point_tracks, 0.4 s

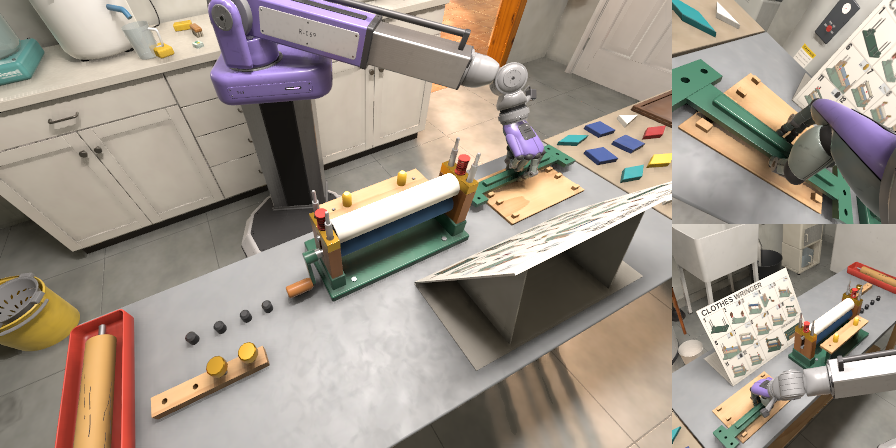R 479 -140 800, 7 64 76, 42 67 -61, 30, tips 15 25 122, 25 69 124, 5 70 122, -8 28 66, -17 31 58. Base. Camera 586, -7 -65 -76
0: (535.7, 130.3, 0.708)
1: (508.7, 164.8, 0.815)
2: (523.5, 175.4, 0.785)
3: (0.015, 0.025, 0.122)
4: (0.025, 0.069, 0.124)
5: (0.005, 0.070, 0.122)
6: (-0.008, 0.028, 0.066)
7: (-0.017, 0.031, 0.058)
base: (0.000, 0.000, 0.000)

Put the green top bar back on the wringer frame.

0: (537.9, 125.7, 0.699)
1: (512.5, 162.8, 0.801)
2: (523.0, 170.2, 0.780)
3: (0.020, 0.065, 0.102)
4: (0.021, 0.042, 0.115)
5: (0.005, 0.051, 0.115)
6: (-0.008, 0.028, 0.064)
7: (-0.016, 0.031, 0.058)
